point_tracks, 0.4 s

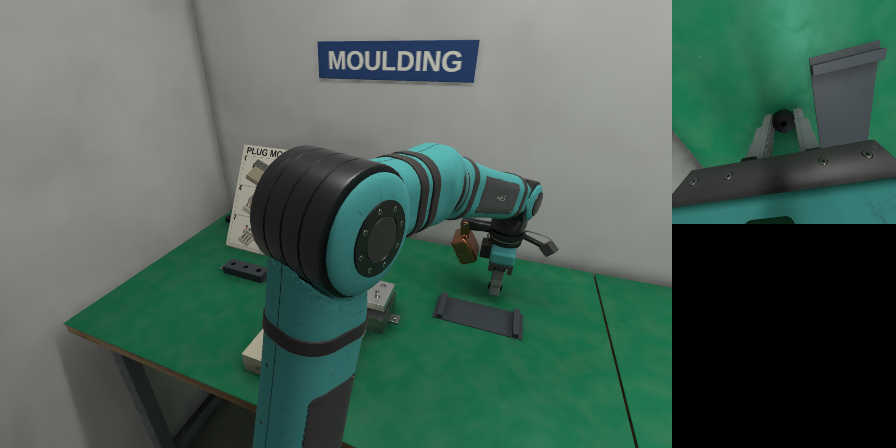R 367 142 864, 3 87 48, -41 45 -79, 28. Base. Camera 1382, -3 -88 -48
0: (504.0, 240.3, 0.805)
1: (494.7, 278.7, 0.882)
2: (493.2, 290.7, 0.845)
base: (0.000, 0.000, 0.000)

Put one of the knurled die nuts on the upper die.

0: (509.9, 212.8, 0.774)
1: (499.1, 258.2, 0.840)
2: (499.3, 263.1, 0.824)
